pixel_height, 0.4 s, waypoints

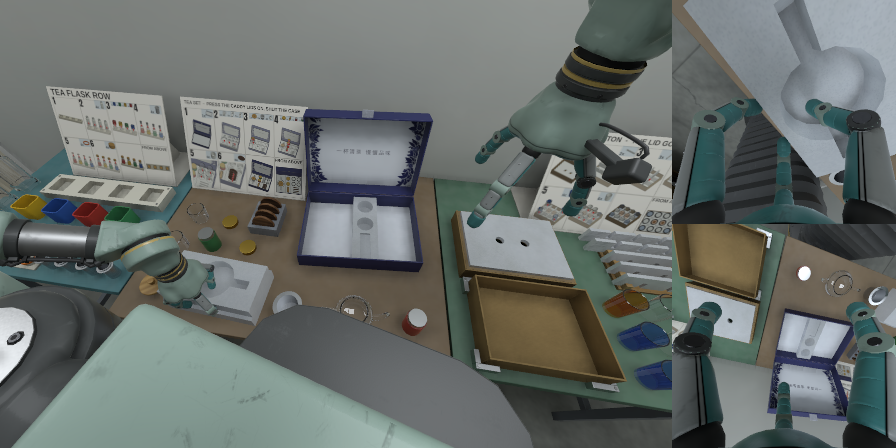R 253 278 272, 0 100 0, -93 0 37, 142, tips 0 -82 147, 71 41 147, -71 41 147. L -318 613 241, 1 100 0, 21 0 98, 56, tips 0 36 146, 31 -18 147, -31 -18 146. Base. Head 22 52. Camera 690, 0 79 61, 100 0 0

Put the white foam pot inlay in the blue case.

R508191412 L203298077500500500488t500493500i494503500m504503500 B500500500 E501500
